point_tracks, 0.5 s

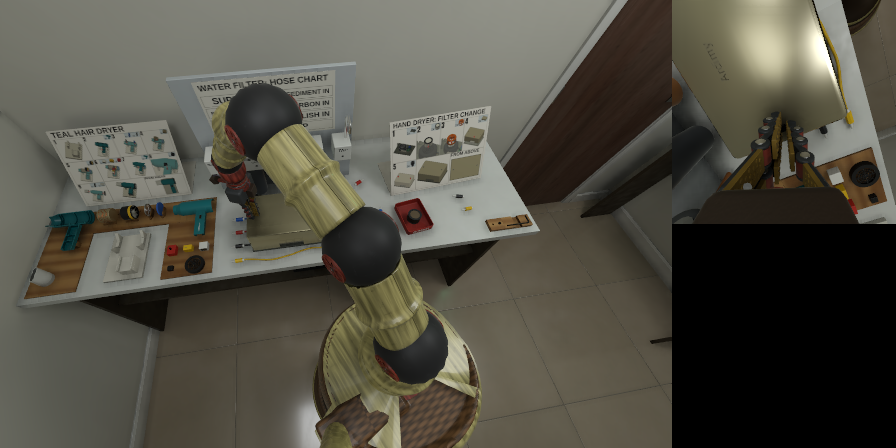R -301 -38 1029, -1 51 86, -21 84 -50, 6. Head -32 59. Camera 993, 1 -51 -86
0: (241.7, 192.2, 0.926)
1: (252.0, 209.5, 1.035)
2: (249.4, 215.4, 1.022)
head: (-0.551, 1.028)

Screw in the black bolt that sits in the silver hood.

0: (241.7, 191.6, 0.924)
1: (254.7, 208.2, 1.036)
2: (246.8, 215.8, 1.019)
